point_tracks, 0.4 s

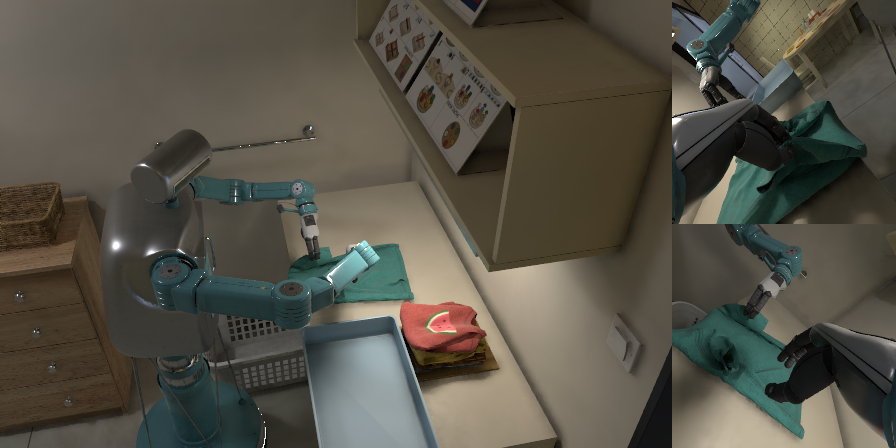R 53 145 1858, 2 68 73, -8 -73 68, 39, tips 15 20 124, 21 74 125, 4 73 125. L -79 105 2035, 10 91 39, -26 -36 90, 1, tips 16 -41 122, 20 -57 124, 4 -57 124. Base. Camera 1378, -3 -80 -60
0: (352.5, 245.1, 1.770)
1: (353.3, 278.7, 1.838)
2: (351.4, 263.5, 1.878)
3: (0.015, 0.020, 0.124)
4: (0.021, 0.074, 0.125)
5: (0.004, 0.073, 0.125)
10: (306.9, 221.7, 1.987)
11: (310.4, 253.5, 2.044)
12: (311.8, 256.0, 2.025)
13: (0.016, -0.041, 0.122)
14: (0.020, -0.057, 0.124)
15: (0.004, -0.057, 0.124)
base: (0.000, 0.000, 0.000)

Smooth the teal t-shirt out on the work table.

0: (353.6, 246.2, 1.766)
1: (354.3, 279.8, 1.834)
2: (352.4, 264.7, 1.874)
10: (308.6, 228.9, 1.974)
11: (312.3, 261.5, 2.026)
12: (313.7, 263.8, 2.008)
13: (0.017, -0.050, 0.118)
14: (0.020, -0.049, 0.121)
15: (0.004, -0.054, 0.122)
